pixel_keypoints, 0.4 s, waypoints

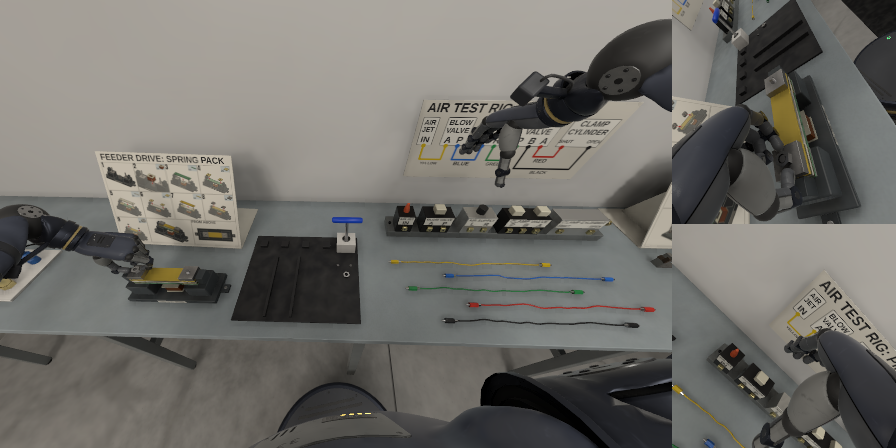R 301 -124 462, 0 67 75, -18 -73 65, 96, tips 15 -12 123, 21 106 124, 4 106 125, -13 107 122, -28 104 102. L -529 125 601, -1 67 75, -99 11 -12, 12, tips 18 -27 106, 17 -66 108, 7 -43 74, -10 -41 66, -21 -39 59. Base. Camera 620, 0 -66 -75

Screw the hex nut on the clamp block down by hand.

R679316500t500500500 L268529496298573490307563506t500500500i500500500m500500500r500501500l500500500 B500500500
